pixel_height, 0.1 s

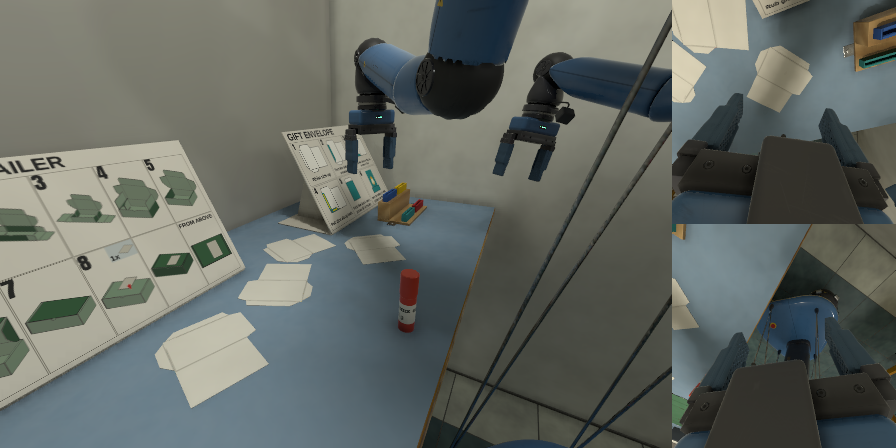R 434 152 731, -18 98 -4, 97 18 18, 94. L 80 126 719, 0 100 0, 86 0 52, 94. Base. Camera 321, -1 35 94, 100 2 0

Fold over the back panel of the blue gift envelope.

R514187144497507520460 L369178165500472500482 B500500500
